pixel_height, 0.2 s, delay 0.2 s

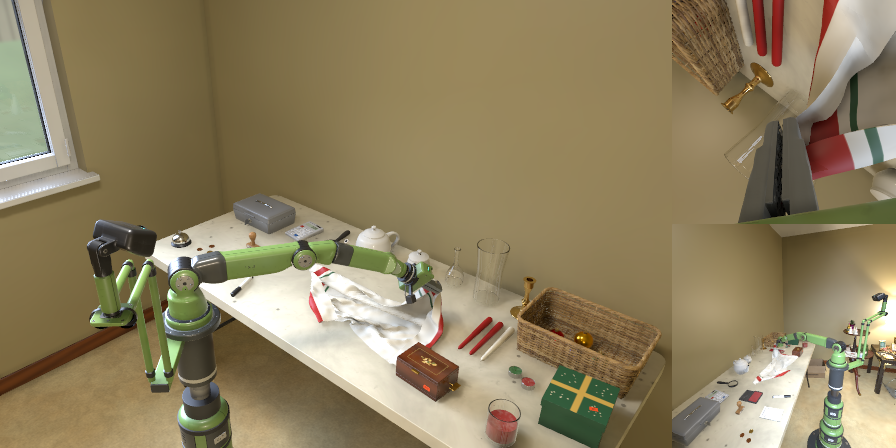R 341 1012 1510, 79 58 22, -62 74 26, 2. Camera 1153, 0 45 89, 100 0 0

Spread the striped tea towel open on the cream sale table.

R429318054488497522498
